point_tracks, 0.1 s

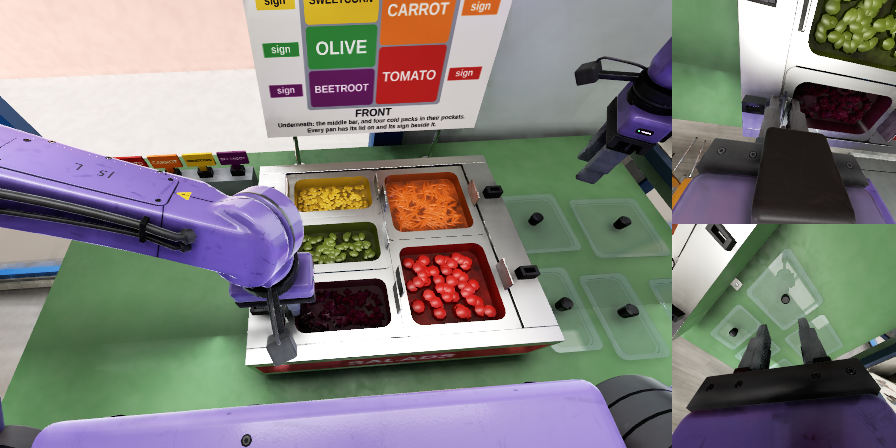R 426 -99 522, 0 54 84, 44 -76 48, 40. L -73 120 463, 2 53 85, 100 -7 3, 15. Base. Head -4 58. Camera 1362, 0 -53 -85
0: (650.0, 101.9, 0.420)
1: (588.2, 176.2, 0.507)
2: (589.8, 152.1, 0.536)
10: (270.2, 271.8, 0.361)
11: (297.4, 302.7, 0.464)
12: (274.0, 304.5, 0.463)
base: (0.000, 0.000, 0.000)
head: (-0.071, 1.012)

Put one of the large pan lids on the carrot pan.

0: (649.9, 101.8, 0.420)
1: (588.2, 176.1, 0.507)
2: (589.7, 152.0, 0.536)
10: (263.8, 258.6, 0.341)
11: (293.6, 294.3, 0.443)
12: (269.2, 295.6, 0.443)
head: (-0.071, 1.010)
